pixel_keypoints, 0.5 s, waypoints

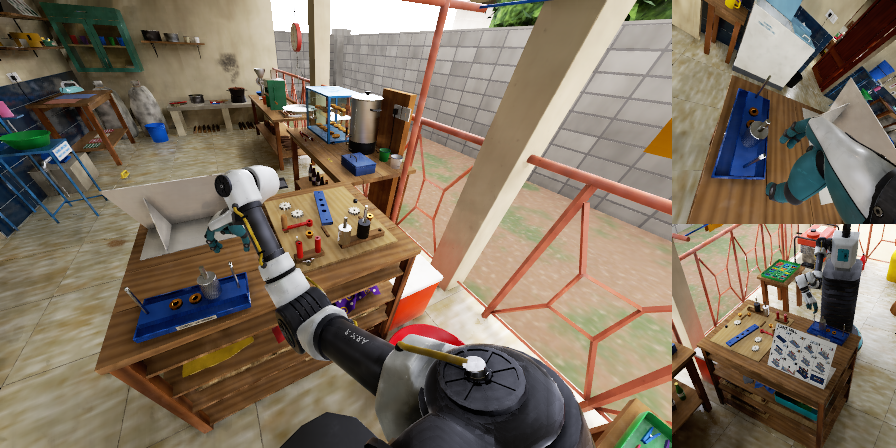R -289 64 621, -4 79 62, -100 -3 -3, 62, tips 15 8 124, 23 85 126, 6 85 125, -10 40 66, -21 39 60. Base. Head -40 36. Camera 1432, 4 -79 -62

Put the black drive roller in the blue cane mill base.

R459445629475500602450492627t500500500i500501500m500500500r500500500l501500499 B500500500
